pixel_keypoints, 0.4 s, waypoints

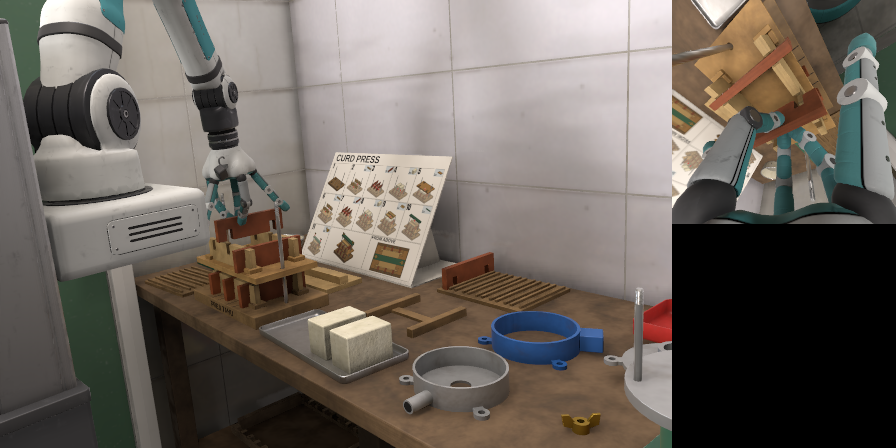R -202 -13 1243, 13 95 30, -62 -16 77, 8, tips 0 -13 146, 100 -33 140, 6 9 145, -7 9 145, -97 -32 142. Base. Camera 423, -9 -97 -21

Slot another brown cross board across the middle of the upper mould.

R391414502405500505401498500t500520486i500500500m494485491r507485490l497499498
